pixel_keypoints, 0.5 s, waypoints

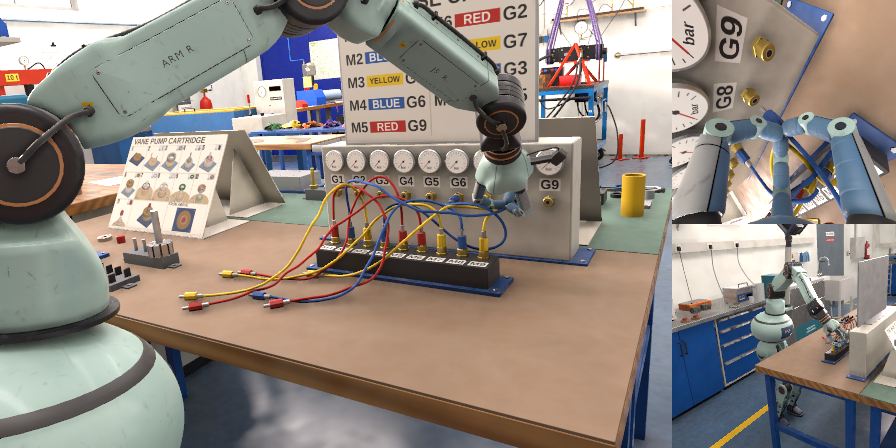R 318 -30 1011, 28 59 76, -49 77 -42, 3, tips 0 -10 129, 9 1 134, -9 1 134. Base. Camera 1179, -9 -96 -25

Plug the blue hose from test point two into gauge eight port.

R664413502669471501666481503t500503499i486496491m514496491
